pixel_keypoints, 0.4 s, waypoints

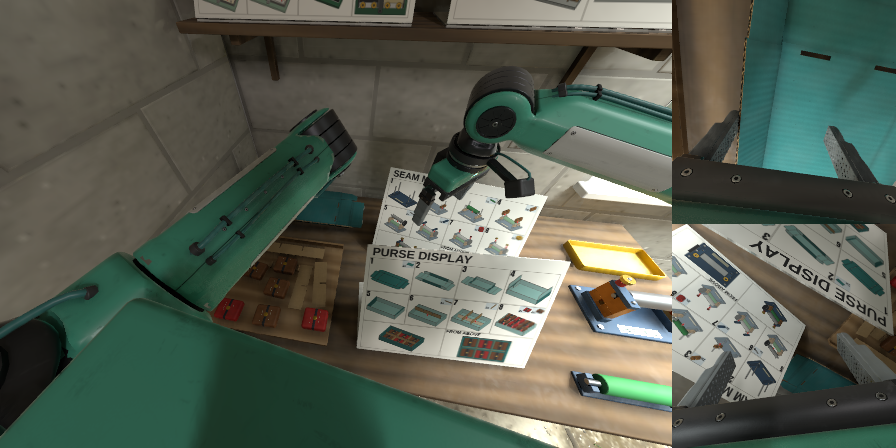R 215 -38 464, 2 55 84, -84 46 -28, 110. L -173 -51 878, 0 66 75, 16 -74 65, 90. Base. Head 17 49. Camera 1528, 0 -66 -75

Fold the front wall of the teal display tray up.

R627402504623450503579491503 L451435510460458506453484517 B500500500 E501500
